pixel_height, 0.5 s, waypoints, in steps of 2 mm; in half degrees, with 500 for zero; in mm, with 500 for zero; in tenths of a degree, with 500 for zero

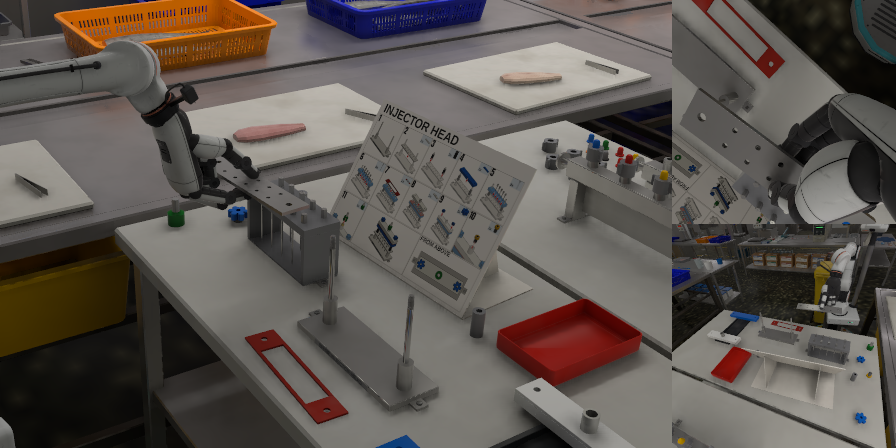R -125 719 1551, 79 37 50, -21 92 -34, 1, tips 22 60 174, 34 84 178, 9 81 177, -15 61 80, -31 60 72. Base. Camera 1811, 2 46 89, 100 -4 0

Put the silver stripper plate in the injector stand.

R258178549499501499499t499512496i498487495m499493497r500500500l501499500 B500499500
